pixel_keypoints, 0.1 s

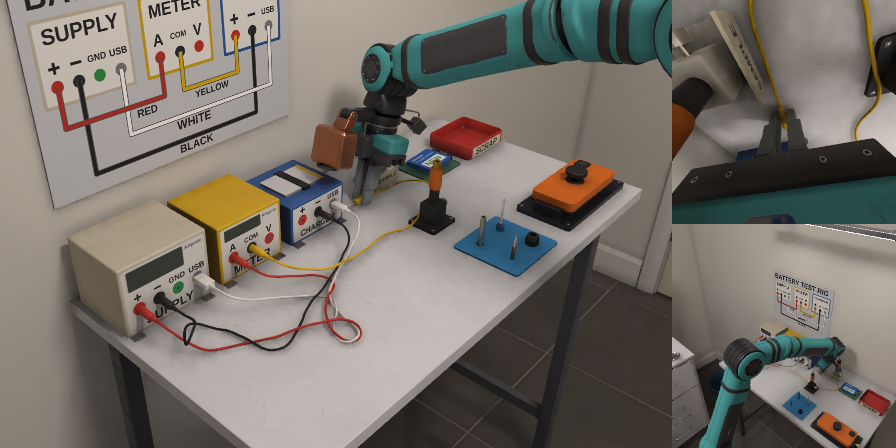R 48 -52 1292, -21 91 35, 70 39 -60, 10. Camera 658, 1 -85 -53

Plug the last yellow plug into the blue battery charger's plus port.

R542357496523451494531457499
